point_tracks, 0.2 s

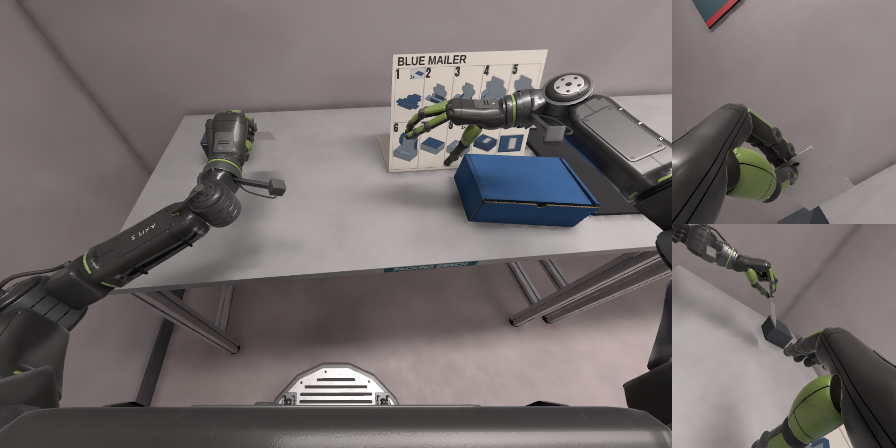R 206 -168 536, -49 44 76, -84 -47 -27, 96, tips 15 -10 123, 21 103 125, 4 104 125, -12 105 122, -28 103 103. L -194 -209 551, -2 -41 91, 1 91 41, 0, tips 15 -41 124, 24 -51 125, 6 -51 125, -10 -43 56, -22 -42 50. Base. Head 0 52. Camera 1315, 0 -61 -79
0: (480.3, 101.9, 0.446)
1: (448.0, 160.6, 0.552)
2: (408.9, 131.1, 0.521)
3: (0.015, -0.010, 0.123)
4: (0.021, 0.103, 0.125)
5: (0.004, 0.104, 0.125)
6: (-0.012, 0.105, 0.122)
7: (-0.028, 0.103, 0.103)
10: (228.8, 133.9, 0.441)
11: (249.6, 134.7, 0.555)
12: (248.2, 125.2, 0.547)
13: (0.015, -0.041, 0.124)
14: (0.024, -0.051, 0.125)
15: (0.006, -0.051, 0.125)
16: (-0.010, -0.043, 0.056)
17: (-0.022, -0.042, 0.050)
base: (0.000, 0.000, 0.000)
head: (-0.001, 0.908)

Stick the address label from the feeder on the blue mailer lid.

0: (480.3, 102.0, 0.446)
1: (448.0, 160.6, 0.552)
2: (409.0, 131.2, 0.521)
4: (0.021, 0.105, 0.124)
6: (-0.012, 0.104, 0.122)
10: (240.4, 136.4, 0.433)
11: (259.9, 136.7, 0.547)
12: (258.7, 127.1, 0.538)
13: (0.017, -0.054, 0.118)
14: (0.021, -0.042, 0.122)
15: (0.005, -0.044, 0.121)
16: (-0.010, -0.042, 0.056)
17: (-0.021, -0.041, 0.051)
